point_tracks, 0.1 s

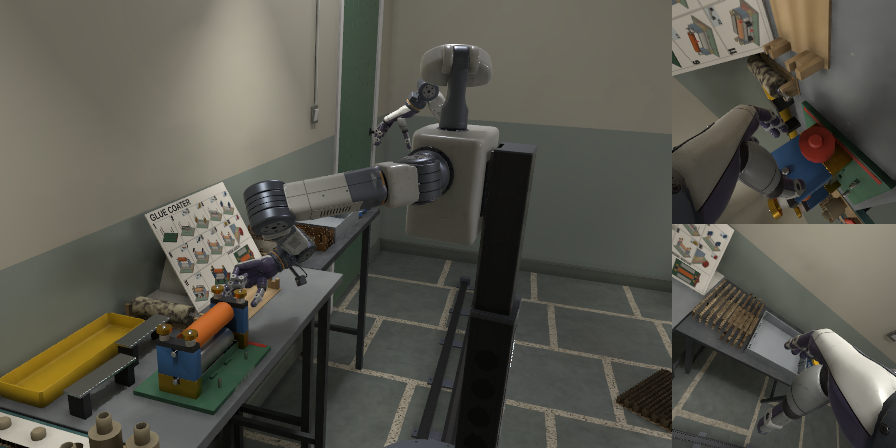R 197 -279 1918, -4 95 30, -91 -15 38, 96, tips 15 -12 123, 21 106 124, 4 106 125, -13 107 122, -28 104 102. L -240 195 1363, -25 60 -76, 93 -7 -36, 71, tips 15 -4 125, 24 -90 125, 6 -90 125, -10 -40 66, -21 -39 59. Base. Camera 701, 4 -95 -30
0: (394.1, 107.8, 1.882)
1: (407.8, 144.5, 1.896)
2: (376.0, 141.2, 1.940)
3: (0.015, -0.012, 0.123)
4: (0.021, 0.106, 0.124)
5: (0.004, 0.106, 0.125)
6: (-0.013, 0.107, 0.122)
7: (-0.028, 0.104, 0.102)
10: (255.3, 269.4, 1.454)
11: (254.2, 301.3, 1.346)
12: (222.4, 302.1, 1.379)
13: (0.015, -0.004, 0.125)
14: (0.024, -0.090, 0.125)
15: (0.006, -0.090, 0.125)
16: (-0.010, -0.040, 0.066)
17: (-0.021, -0.039, 0.059)
base: (0.000, 0.000, 0.000)

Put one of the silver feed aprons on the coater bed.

0: (394.0, 107.8, 1.882)
1: (407.7, 144.5, 1.896)
2: (376.0, 141.2, 1.940)
10: (248.1, 259.2, 1.450)
11: (247.3, 294.1, 1.350)
12: (215.6, 293.9, 1.382)
16: (-0.010, -0.040, 0.065)
